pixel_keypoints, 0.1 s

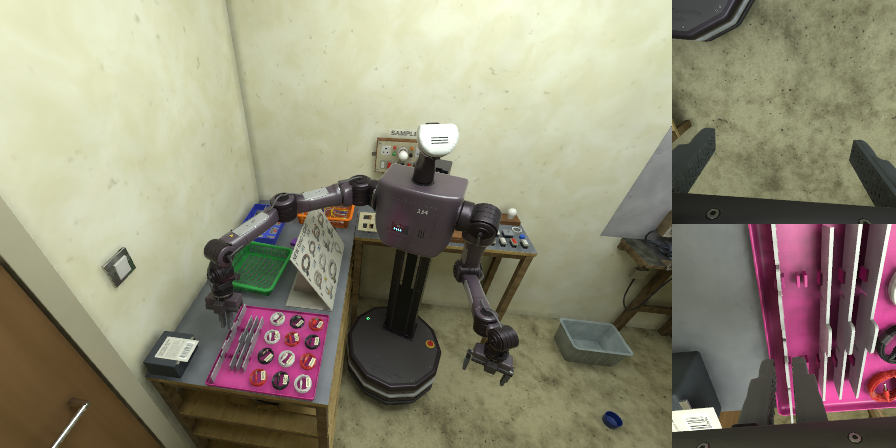R -381 350 1074, -3 93 37, 99 8 -11, 13. L 506 514 1057, 0 81 59, 89 27 -37, 110. Base. Camera 1818, 0 -81 -59

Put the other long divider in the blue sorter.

R387610499386652499395653499 L656692500666734500626709500 B500500500
